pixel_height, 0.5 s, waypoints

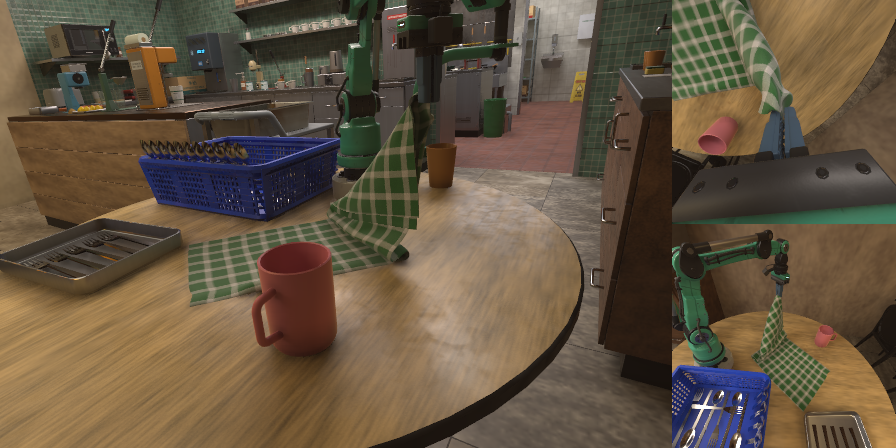R 124 38 561, 0 100 0, 96 0 29, 3. Camera 278, -3 36 93, 100 8 0

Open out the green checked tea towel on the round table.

R515134166500500499497
